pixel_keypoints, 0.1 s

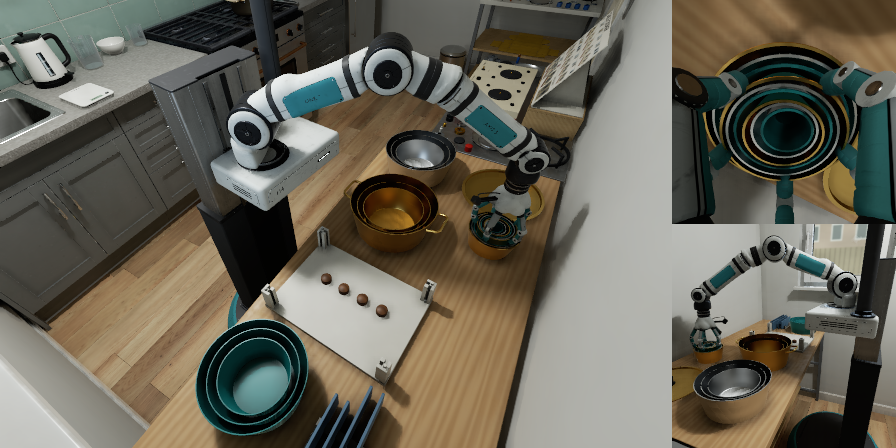R 474 5 991, 3 67 74, 73 -52 44, 103, tips 0 -59 146, 56 -18 147, 35 49 147, -34 48 146, -56 -18 146. Base. Camera 835, -3 -67 -74

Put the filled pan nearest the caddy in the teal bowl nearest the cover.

R673457500649517502669486498t500499500i500500501m500500501r500501500l500500501 B500500500
